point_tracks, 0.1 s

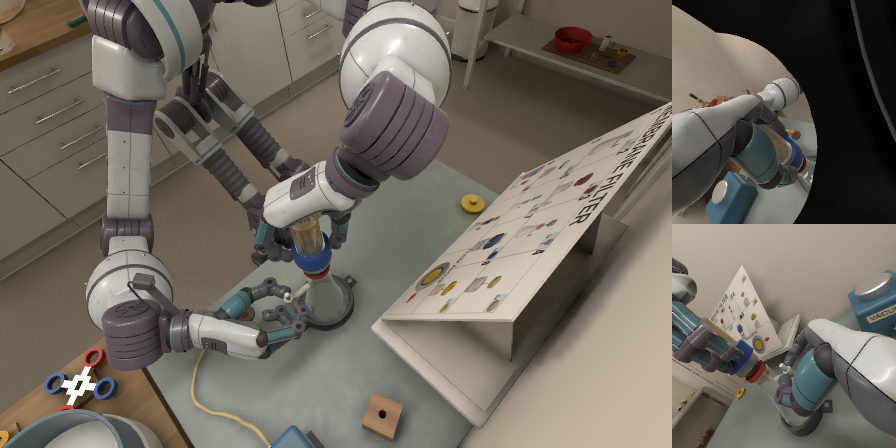R -68 120 621, 71 -43 55, 69 54 -48, 2, tips 24 42 133, 27 75 135, 9 54 93. L -40 28 564, 9 59 81, 99 -10 -4, 52, tips 22 -21 153, 30 -93 154, 6 -94 155. Camera 1525, -9 -59 -80
0: (232.2, 337.4, 0.554)
1: (290.0, 290.5, 0.626)
2: (298.6, 299.0, 0.615)
3: (0.024, 0.042, 0.133)
4: (0.027, 0.075, 0.135)
5: (0.009, 0.054, 0.093)
10: (295.1, 189.5, 0.467)
11: (332.3, 239.1, 0.563)
12: (285.8, 243.4, 0.566)
13: (0.022, -0.021, 0.153)
14: (0.030, -0.093, 0.154)
15: (0.006, -0.094, 0.155)

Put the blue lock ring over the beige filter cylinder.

0: (232.3, 337.5, 0.554)
1: (290.5, 290.9, 0.626)
2: (298.2, 298.6, 0.616)
3: (0.025, 0.042, 0.133)
4: (0.026, 0.074, 0.135)
5: (0.009, 0.054, 0.092)
10: (295.0, 189.7, 0.467)
11: (334.3, 239.0, 0.563)
12: (283.9, 243.7, 0.566)
13: (0.022, -0.018, 0.153)
14: (0.030, -0.096, 0.154)
15: (0.006, -0.097, 0.155)
